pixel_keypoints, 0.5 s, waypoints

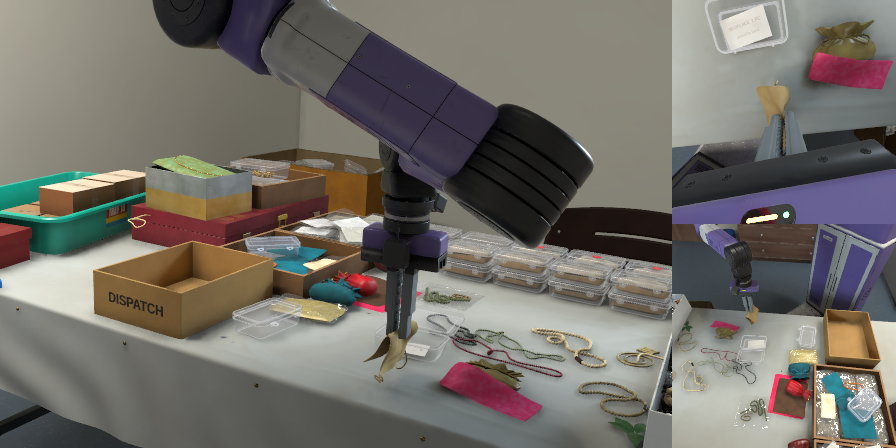R 89 147 1055, -5 97 23, 92 14 -38, 7. Camera 474, 5 -97 -23

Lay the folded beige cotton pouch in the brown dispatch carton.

R537461531521579528542582532
